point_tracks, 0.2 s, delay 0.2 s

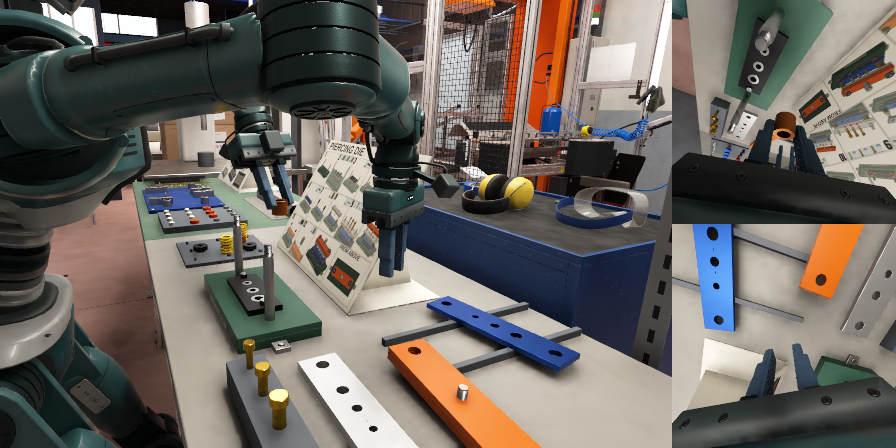R 84 62 651, -1 97 25, -56 21 -81, 24. L -100 -42 760, 33 94 -13, 73 -17 66, 27. Base. Camera 337, 1 -97 -25
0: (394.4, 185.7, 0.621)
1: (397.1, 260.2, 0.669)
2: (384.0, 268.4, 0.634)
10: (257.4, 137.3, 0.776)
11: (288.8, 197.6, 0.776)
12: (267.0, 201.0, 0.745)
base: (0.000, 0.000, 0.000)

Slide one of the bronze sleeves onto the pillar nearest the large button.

0: (394.4, 185.7, 0.621)
1: (397.0, 260.2, 0.669)
2: (383.9, 268.4, 0.634)
10: (251.1, 124.9, 0.677)
11: (279.0, 195.3, 0.664)
12: (258.5, 197.5, 0.646)
